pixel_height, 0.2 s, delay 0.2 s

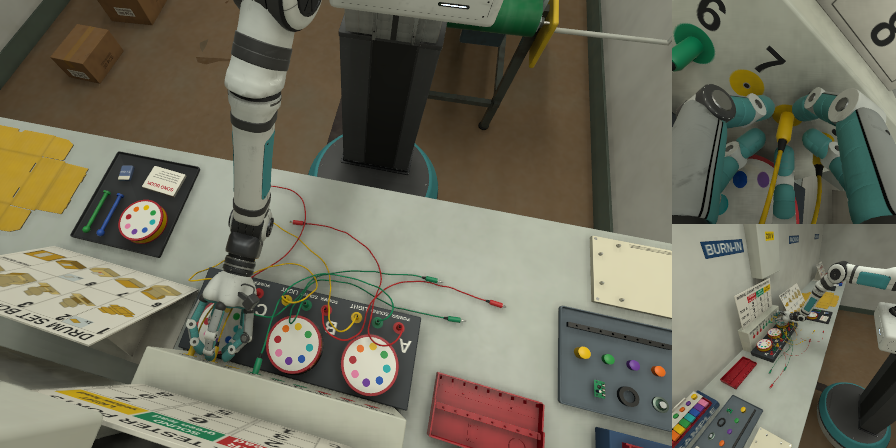R -270 693 40, -27 29 -92, -93 17 33, 34, tips 0 -26 147, 23 -7 146, 14 20 146, -14 20 146, -23 -8 146. Base. Camera 819, -5 92 39, 100 6 0

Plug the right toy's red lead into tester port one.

R217339134500500500502t500500500i502499500m501501500r499501500l497499500 B500500500
